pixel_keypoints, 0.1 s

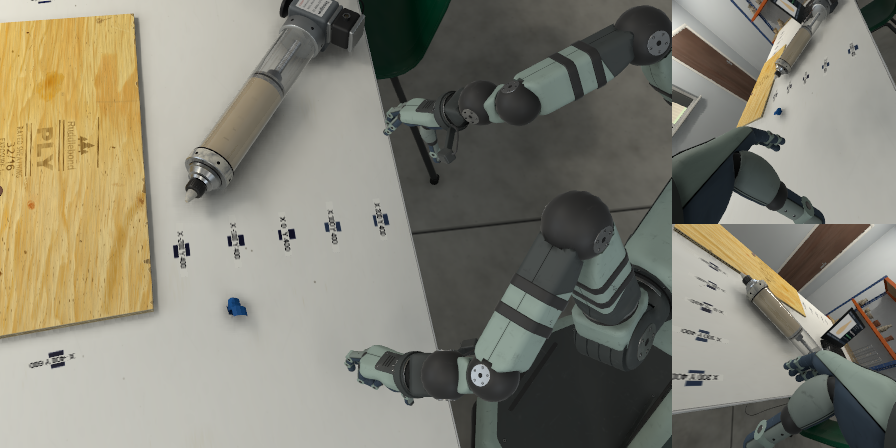R 131 -138 1913, -5 53 85, -81 -52 27, 81, tips 13 -10 103, 18 89 104, 3 89 105, -11 90 102. L 69 237 1693, -5 53 85, 81 52 -27, 81, tips 13 11 103, 20 -89 104, 5 -89 105, -9 -34 56. Camera 1679, 5 -53 -85

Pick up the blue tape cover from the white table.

R583314500 L549679501570758502514704501t500500500i500502500m500501500r500500501
